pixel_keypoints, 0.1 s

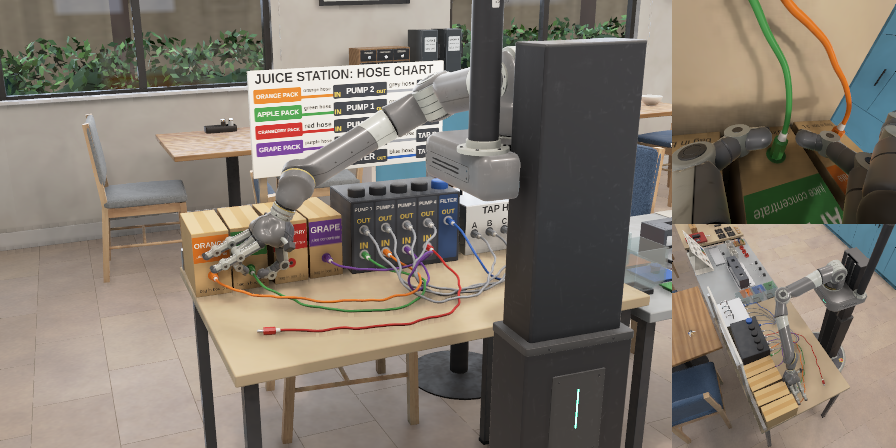R -215 130 1873, -44 86 27, -78 -22 -58, 27, tips 0 -26 158, 30 123 159, 0 24 160, -30 124 157. Base. Camera 1508, -2 -96 -29

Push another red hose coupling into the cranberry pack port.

R435513500425575501407571499t500500500i500502498m500500500r500501500 B500500500
